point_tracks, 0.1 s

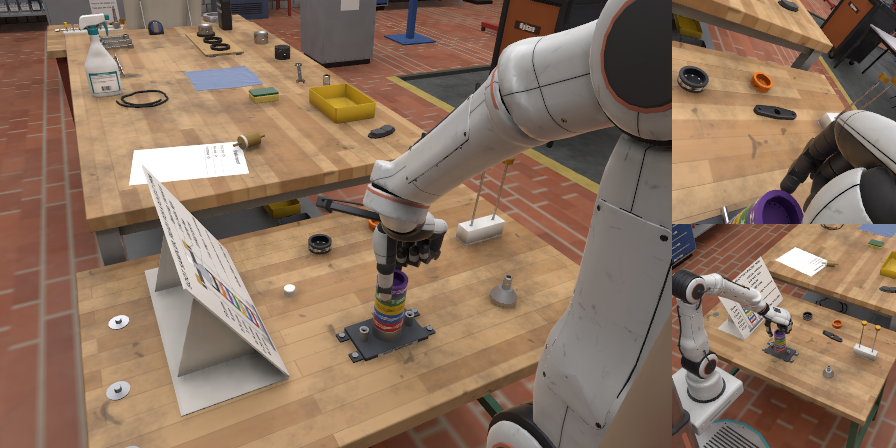R 103 99 911, -3 84 55, 34 -51 79, 43, tips 21 22 177, 21 110 178, 8 62 104, -14 58 91, -31 56 82. Base. Camera 725, 3 -84 -55
0: (397.3, 222.3, 0.846)
1: (386.6, 287.2, 0.886)
2: (395.1, 267.0, 0.936)
3: (0.021, 0.022, 0.177)
4: (0.021, 0.110, 0.178)
5: (0.008, 0.062, 0.104)
6: (-0.014, 0.058, 0.091)
7: (-0.031, 0.056, 0.082)
base: (0.000, 0.000, 0.000)

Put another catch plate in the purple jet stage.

0: (397.3, 222.3, 0.846)
1: (386.6, 287.2, 0.886)
2: (395.1, 266.9, 0.936)
4: (0.021, 0.111, 0.178)
5: (0.008, 0.062, 0.105)
6: (-0.014, 0.058, 0.093)
7: (-0.030, 0.056, 0.084)
